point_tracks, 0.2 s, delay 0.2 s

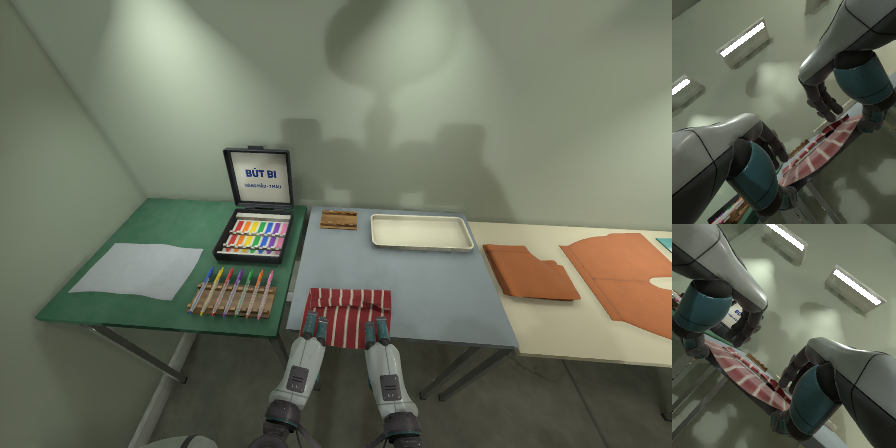R 95 276 603, 5 -8 99, -12 -99 -8, 38, tips 22 27 153, 29 86 154, 5 85 155. L -51 269 613, 5 -9 100, -22 97 9, 40, tips 22 -27 153, 30 -89 154, 6 -86 154. Base. Camera 643, 0 -70 -71
0: (380.7, 371.2, 0.484)
1: (375.7, 349.2, 0.605)
2: (373.0, 326.1, 0.601)
3: (0.022, 0.027, 0.153)
4: (0.029, 0.086, 0.154)
5: (0.005, 0.085, 0.155)
10: (306.2, 364.6, 0.493)
11: (311.6, 344.1, 0.615)
12: (316.9, 321.5, 0.610)
13: (0.022, -0.027, 0.153)
14: (0.030, -0.089, 0.154)
15: (0.006, -0.086, 0.154)
base: (0.000, 0.000, 0.000)

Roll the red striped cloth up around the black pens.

0: (381.1, 373.3, 0.485)
1: (375.8, 348.5, 0.606)
2: (373.6, 330.4, 0.602)
3: (0.021, 0.033, 0.153)
4: (0.029, 0.078, 0.154)
5: (0.005, 0.077, 0.155)
10: (306.1, 366.5, 0.493)
11: (311.9, 343.7, 0.615)
12: (316.3, 324.9, 0.610)
13: (0.022, -0.031, 0.153)
14: (0.030, -0.084, 0.154)
15: (0.006, -0.078, 0.154)
